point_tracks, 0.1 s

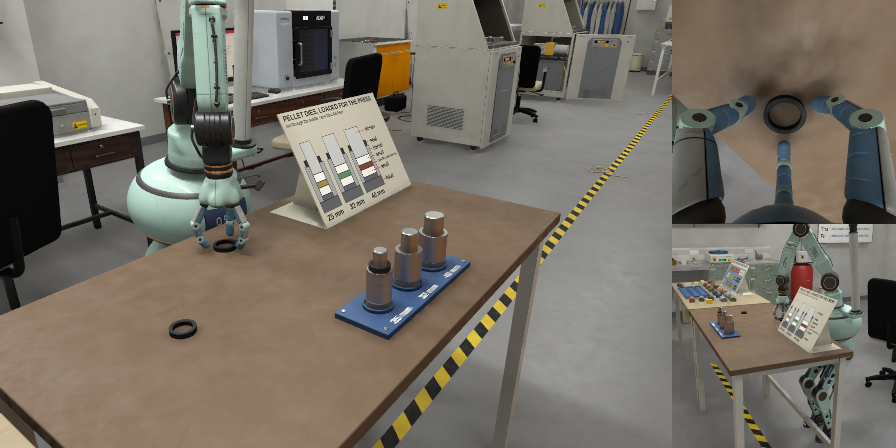R -251 33 1169, 0 92 39, -6 39 -92, 71, tips 0 -44 147, 38 22 146, -37 22 146. Base. Camera 511, 0 -92 -39
0: (219.4, 187.1, 1.122)
1: (229.0, 229.3, 1.211)
2: (218.7, 246.1, 1.127)
3: (0.000, -0.044, 0.147)
4: (0.038, 0.022, 0.146)
5: (-0.037, 0.022, 0.146)
base: (0.000, 0.000, 0.000)

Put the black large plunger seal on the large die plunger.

0: (219.7, 190.0, 1.124)
1: (229.3, 231.8, 1.213)
2: (219.0, 248.9, 1.130)
4: (0.038, 0.021, 0.146)
5: (-0.038, 0.022, 0.146)
